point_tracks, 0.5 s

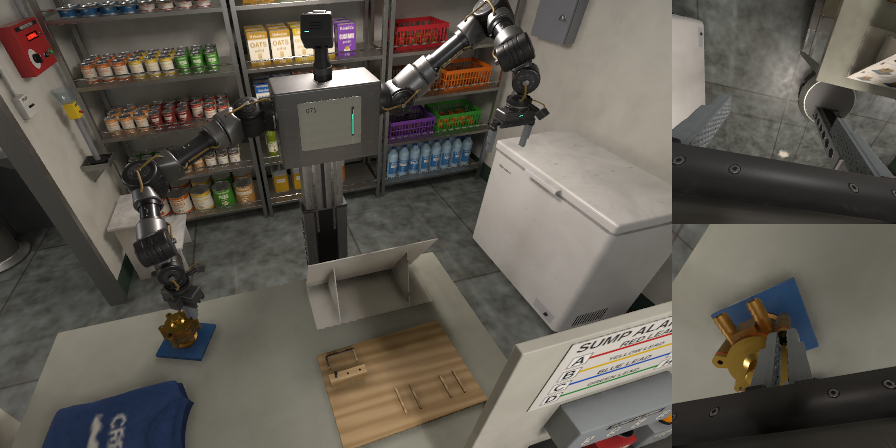R -450 282 1111, 4 77 63, 96 15 -24, 9. L 546 -253 1140, 4 78 63, -97 19 -18, 110. Base. Camera 1023, -4 -78 -63
0: (178.8, 287.9, 1.035)
1: (187.1, 312.2, 1.114)
2: (195.0, 314.1, 1.107)
10: (515.8, 107.5, 1.064)
11: (487.1, 147.2, 1.128)
12: (522.8, 141.2, 1.151)
base: (0.000, 0.000, 0.000)

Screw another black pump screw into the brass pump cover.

0: (178.9, 288.1, 1.035)
1: (185.6, 311.2, 1.118)
2: (196.6, 315.5, 1.104)
